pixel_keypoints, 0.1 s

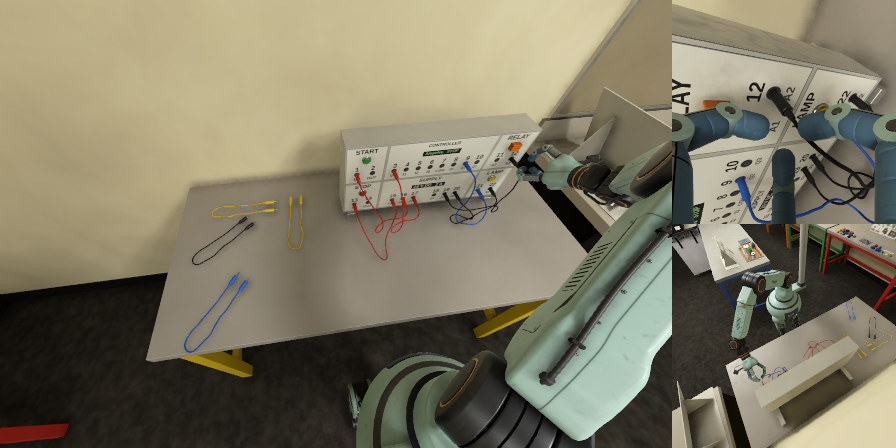R 593 -181 788, -19 -39 90, -8 92 38, 24, tips 0 -20 133, 17 10 133, -17 10 132. Base. Head -9 54. Camera 762, 0 -58 -81

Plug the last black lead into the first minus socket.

R740427439703402449695428452t500500501i500501500m500500500 B500500500 E501500
